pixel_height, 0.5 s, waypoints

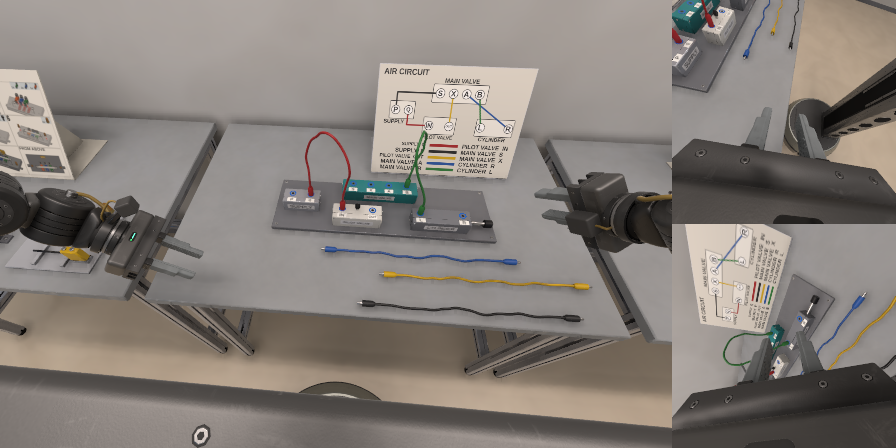R 387 409 337, -15 68 72, 48 69 -54, 34. L -280 501 265, 77 64 -6, -7 0 -100, 34. Base. Head 5 54. Camera 655, 0 81 58, 100 0 0

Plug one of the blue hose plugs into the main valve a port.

R448193250450515552500 L190262154500500500500 B500500500
